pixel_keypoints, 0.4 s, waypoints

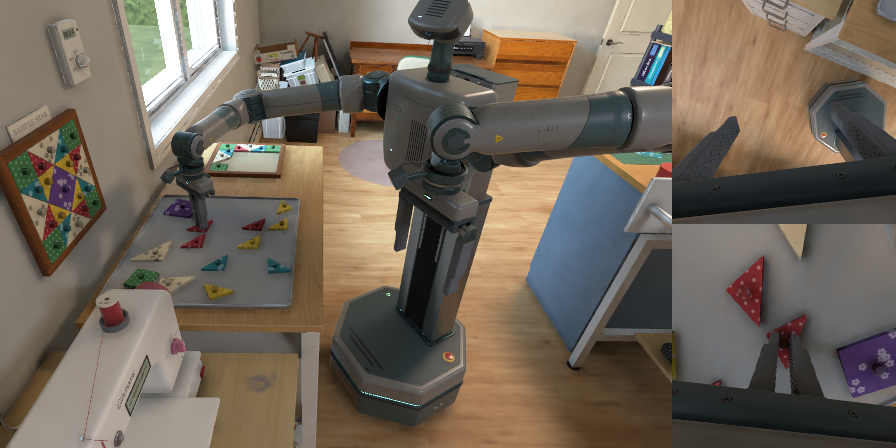R -419 -3 1266, -4 83 56, -76 -39 52, 15. L 163 75 753, -5 83 56, -51 -50 70, 128. Base. Camera 1594, 5 -83 -56

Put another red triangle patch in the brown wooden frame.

R359440493367493496362488492 L598478500562527500614595500 B500500500
